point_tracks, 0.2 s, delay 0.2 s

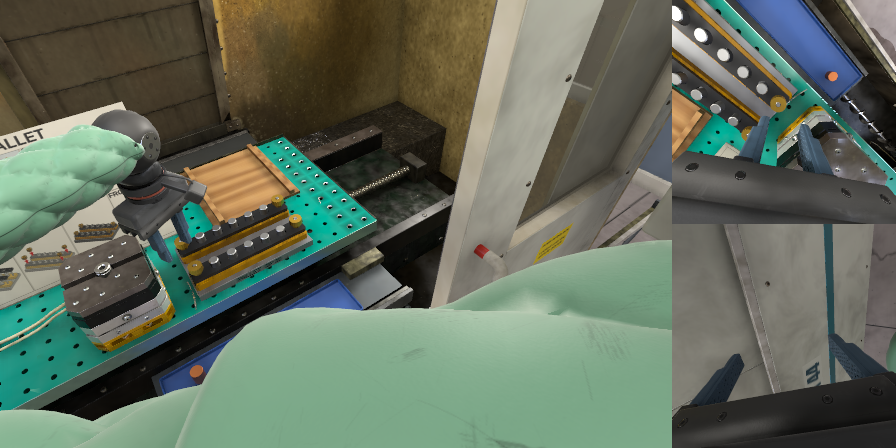R 547 308 862, -44 -4 90, 40 89 23, 110. L -280 37 689, 5 72 70, -44 64 -63, 38. Base. Camera 1568, -4 -72 -70
0: (649.4, 387.0, 0.755)
1: (578.2, 340.1, 0.847)
2: (593.2, 388.1, 0.877)
10: (148.2, 191.3, 0.606)
11: (162.1, 256.0, 0.671)
12: (185.3, 233.6, 0.707)
base: (0.000, 0.000, 0.000)

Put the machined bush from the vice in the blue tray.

0: (649.4, 386.9, 0.755)
1: (578.2, 340.0, 0.847)
2: (593.1, 388.1, 0.877)
10: (124.1, 185.4, 0.585)
11: (153.6, 253.1, 0.648)
12: (153.3, 229.8, 0.688)
